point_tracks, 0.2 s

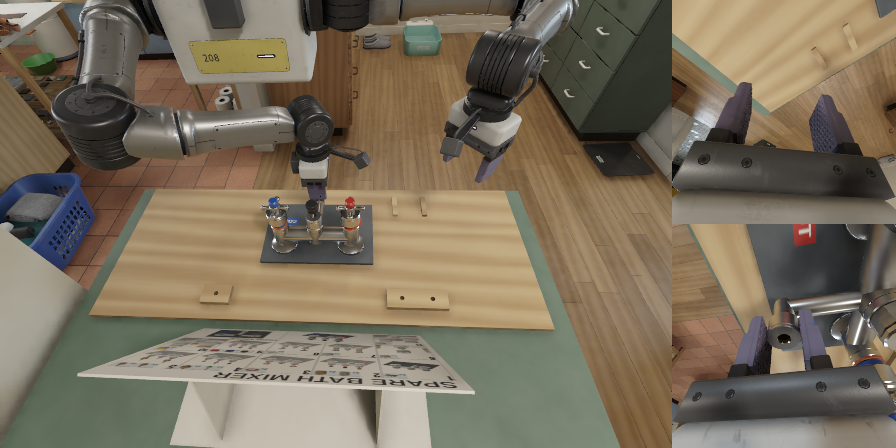R -40 -82 748, 5 62 78, -3 78 -62, 31. L 234 -110 587, 5 62 78, -61 -60 52, 60. Base. Camera 1485, -5 -62 -78
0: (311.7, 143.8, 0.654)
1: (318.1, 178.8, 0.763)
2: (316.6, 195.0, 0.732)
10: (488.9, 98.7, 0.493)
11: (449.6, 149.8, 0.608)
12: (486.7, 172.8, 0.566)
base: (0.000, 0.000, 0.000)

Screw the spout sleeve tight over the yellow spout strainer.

0: (311.8, 144.1, 0.655)
1: (321.5, 180.4, 0.761)
2: (313.2, 194.0, 0.736)
10: (488.8, 98.7, 0.493)
11: (449.5, 149.8, 0.608)
12: (486.7, 172.8, 0.566)
